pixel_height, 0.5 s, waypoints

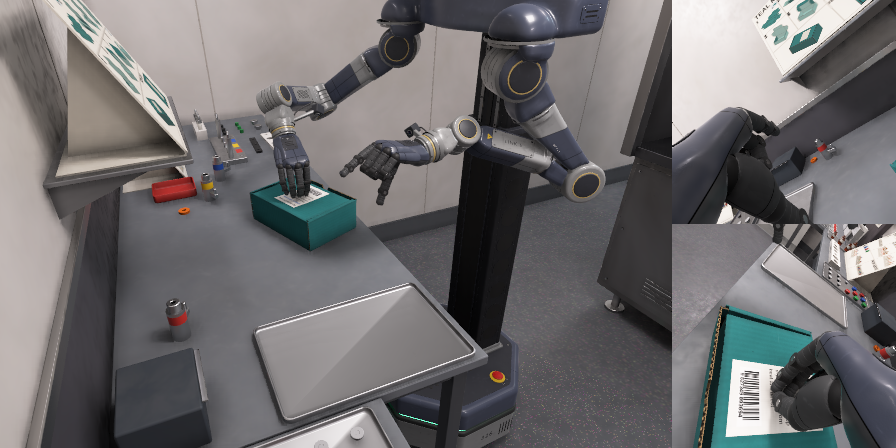R -101 481 1011, 6 100 -4, 32 -6 -95, 0, tips 14 42 122, 21 54 125, 4 54 124, -12 57 122, -27 59 109. L 40 388 825, -62 71 -33, 62 71 33, 72, tips 15 12 123, 15 -106 124, 7 -43 74, -10 -40 66, -21 -39 60. Base. Camera 570, -2 50 87, 100 4 0

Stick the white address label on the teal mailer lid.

R313187082501500500500t501498501i500501500m500501501r500501500l500501500 L362185182t500499500i500500500m500500500r500500500l500500500 B500500500
